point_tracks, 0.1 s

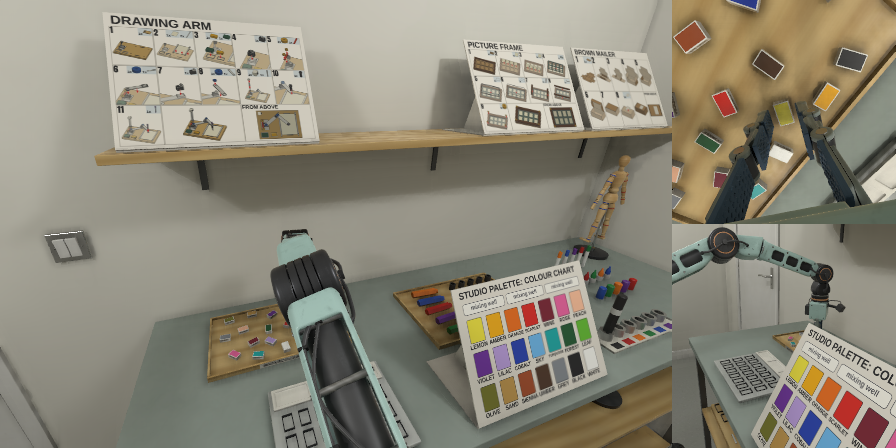R -104 306 877, 0 92 38, 93 14 -35, 31. Base. Camera 667, 0 -92 -39
0: (297.8, 292.4, 0.831)
1: (292.5, 323.9, 0.886)
2: (307.6, 328.4, 0.868)
base: (0.000, 0.000, 0.000)

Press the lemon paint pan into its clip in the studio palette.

0: (298.0, 294.8, 0.834)
1: (292.7, 326.1, 0.889)
2: (307.8, 330.5, 0.872)
